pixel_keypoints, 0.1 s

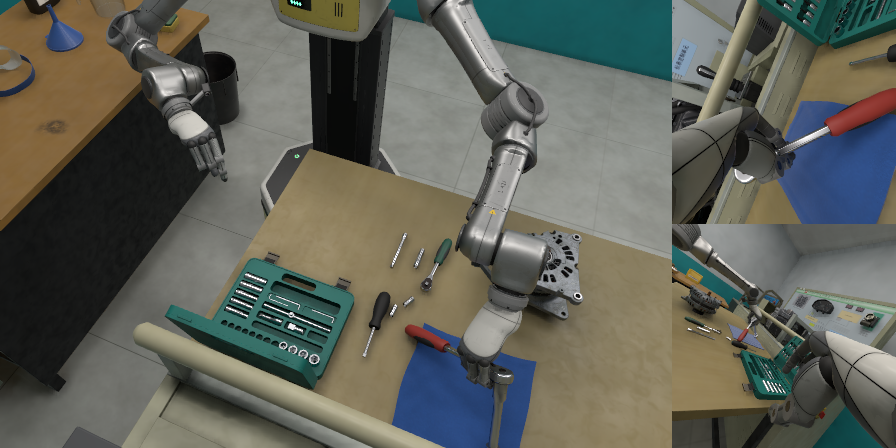R -258 -114 1128, 31 86 41, 45 25 -86, 33, tips 13 17 134, 16 85 135, 7 47 80, -11 43 71. L 266 266 928, 24 78 58, 72 -54 43, 0, tips 19 -52 131, 25 -58 136, 6 -52 132, -11 -56 130. Camera 993, 1 -60 -80

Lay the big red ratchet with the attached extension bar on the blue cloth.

R360346500380419498386425503t500500500m500500499r500500500 L651654515656706522651718522t512476487i495525487m500502499r500501500
